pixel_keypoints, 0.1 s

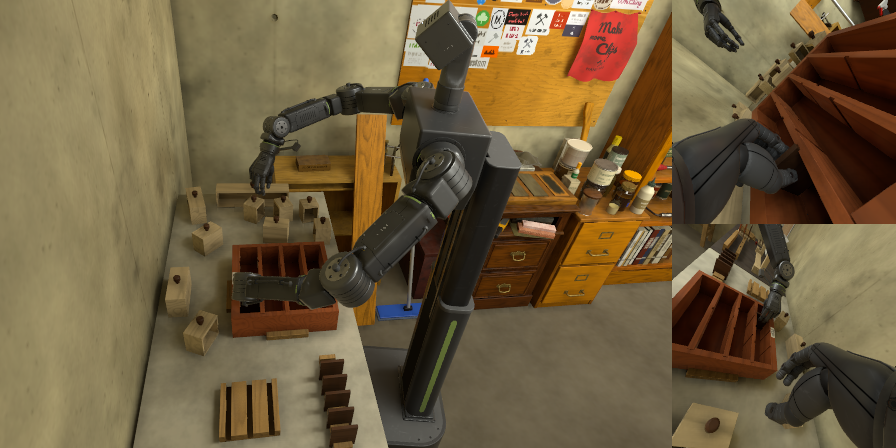R -231 -114 1487, -9 79 61, -38 54 -75, 30, tips 13 18 105, 20 61 105, 5 61 105, -8 34 55, -18 33 50. L -248 214 1325, -13 72 69, 16 70 -70, 4, tips 12 -30 104, 19 -47 105, 5 -47 105, -8 -36 47, -18 -35 43. Base. Camera 1068, 9 -79 -61

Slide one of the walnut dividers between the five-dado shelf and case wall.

R428398500433440502424453497t500499500m501500500r500500499l500500500 L414570502414613504414607499t501491497i499504498m500505498r500500500l500500500 B500500500
